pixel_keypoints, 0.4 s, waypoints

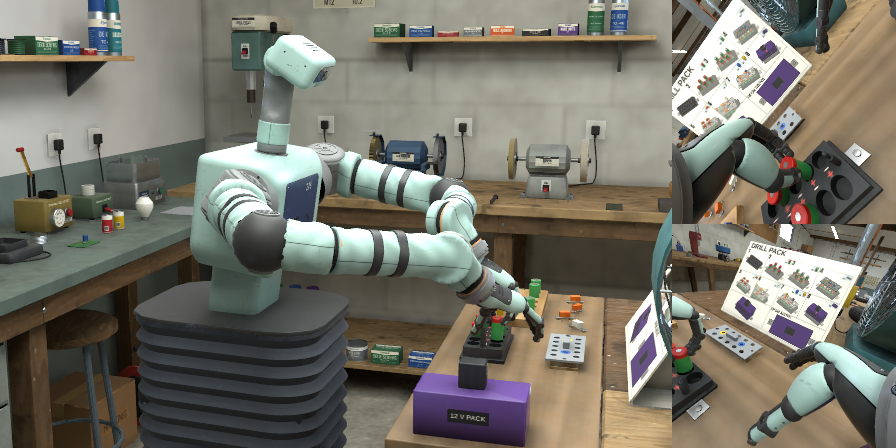R 283 179 1463, 7 76 65, 99 2 -14, 81, tips 13 -10 103, 18 89 104, 3 90 105. L 300 176 1630, 1 98 20, -95 -6 31, 15, tips 13 -25 104, 17 -51 105, 3 -53 105. Base. Camera 542, 0 -98 -18

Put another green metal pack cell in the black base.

R671581500t500500500 L660548498654641498665641501t500489497i500506498m500505498 B500500500
